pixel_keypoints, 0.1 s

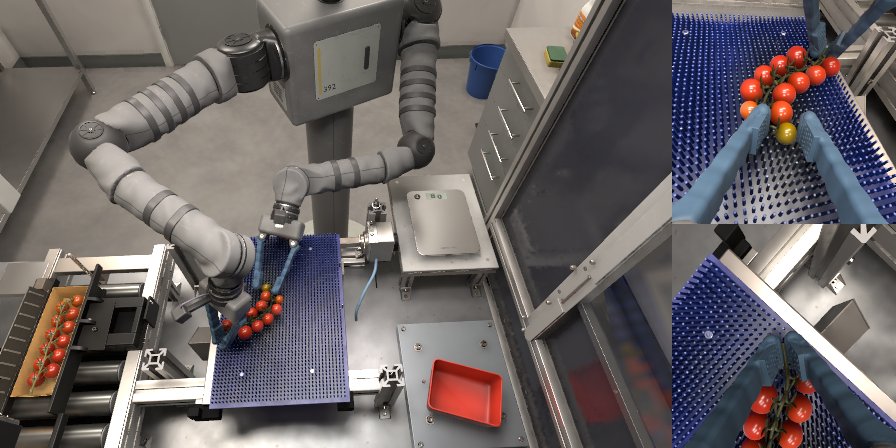R -243 247 867, -20 77 61, -81 -48 34, 3. L -159 143 938, -23 97 -9, -97 -22 15, 27. Camera 1033, 0 -58 -82

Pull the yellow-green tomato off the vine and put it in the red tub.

R388616500389674501384667499 L443516500424588499438593501
